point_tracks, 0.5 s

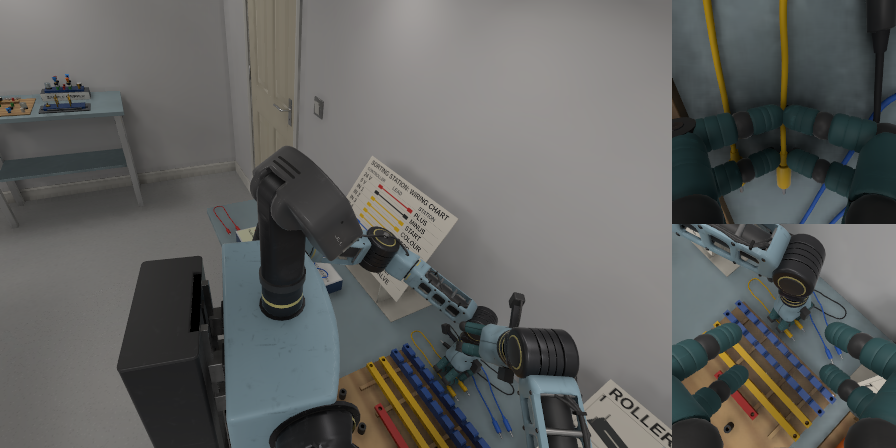R 297 234 682, 10 27 96, 96 22 -16, 56, tips 19 -37 119, 19 36 119, -19 36 119, -19 -37 119. L 319 422 962, -12 82 56, 90 -14 40, 0, tips 19 6 109, 19 -8 109, -19 -10 109, -19 10 109. Base. Camera 862, 9 -81 -58
0: (511.1, 347.4, 0.567)
1: (467.5, 337.9, 0.688)
2: (508.0, 348.7, 0.676)
3: (0.019, -0.037, 0.119)
4: (0.019, 0.036, 0.119)
5: (-0.019, 0.036, 0.119)
6: (-0.019, -0.037, 0.119)
10: (465.6, 349.3, 0.895)
11: (453.8, 375.1, 0.967)
12: (448.2, 377.4, 0.958)
13: (0.019, 0.006, 0.109)
14: (0.019, -0.008, 0.109)
15: (-0.019, -0.010, 0.109)
16: (-0.019, 0.010, 0.109)
base: (0.000, 0.000, 0.000)

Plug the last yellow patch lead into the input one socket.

0: (511.5, 347.3, 0.568)
1: (467.7, 337.9, 0.689)
2: (508.4, 348.7, 0.676)
3: (0.019, -0.036, 0.119)
5: (-0.019, 0.037, 0.119)
10: (466.0, 348.9, 0.895)
11: (454.1, 374.7, 0.966)
12: (448.5, 377.0, 0.958)
13: (0.019, -0.007, 0.096)
14: (0.019, 0.013, 0.089)
15: (-0.019, 0.010, 0.090)
16: (-0.019, -0.010, 0.090)
